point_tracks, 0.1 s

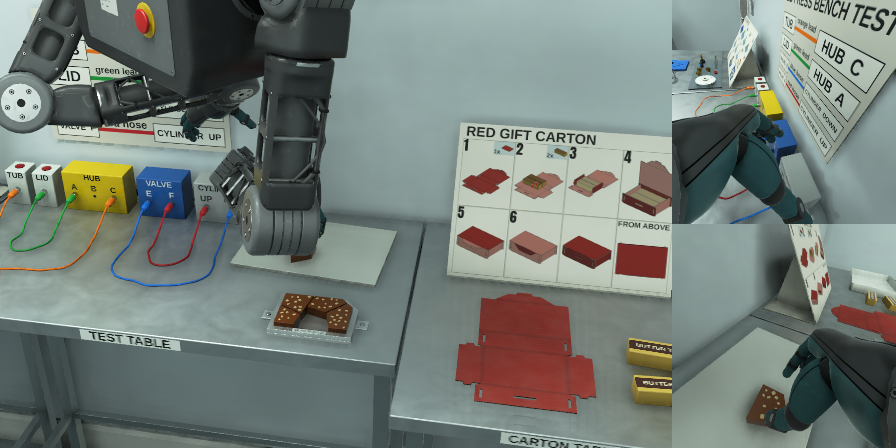R -68 17 1669, 4 57 82, 100 4 -7, 31, tips 15 15 125, 15 78 125, 7 44 74, -10 40 66. L -225 -196 1669, 25 39 89, 96 0 -27, 96, tips 15 12 123, 21 -106 124, 4 -106 125, -13 -107 122. Base. Camera 920, 0 -87 -50
0: (296.1, 195.3, 1.570)
1: (288.0, 230.9, 1.671)
2: (313.6, 231.8, 1.667)
3: (0.015, 0.015, 0.125)
4: (0.015, 0.078, 0.125)
5: (0.007, 0.044, 0.074)
6: (-0.010, 0.040, 0.066)
10: (198.1, 92.3, 1.563)
11: (249.2, 123.2, 1.654)
12: (195.1, 125.0, 1.685)
13: (0.015, 0.012, 0.123)
14: (0.021, -0.106, 0.124)
15: (0.004, -0.106, 0.125)
16: (-0.013, -0.107, 0.122)
base: (0.000, 0.000, 0.000)

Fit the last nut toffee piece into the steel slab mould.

0: (296.2, 195.9, 1.571)
1: (287.7, 231.5, 1.672)
2: (314.1, 232.4, 1.668)
3: (0.015, 0.012, 0.125)
4: (0.015, 0.081, 0.125)
